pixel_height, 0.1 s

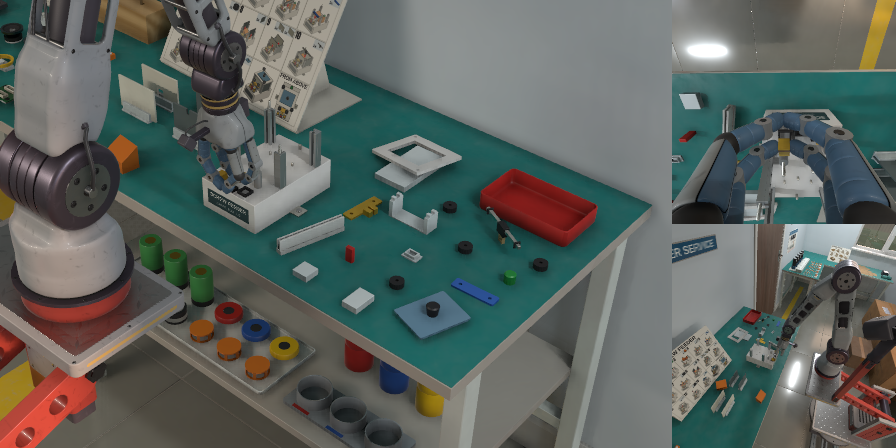R -152 995 1465, 7 99 8, -77 0 64, 0, tips 18 -6 144, 18 5 144, -18 12 146, -18 -13 146. Base. Camera 1100, 1 59 80, 100 -2 0

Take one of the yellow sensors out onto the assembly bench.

R227176108498500502500t500506497i500492496m500484493r500516493 B500500500
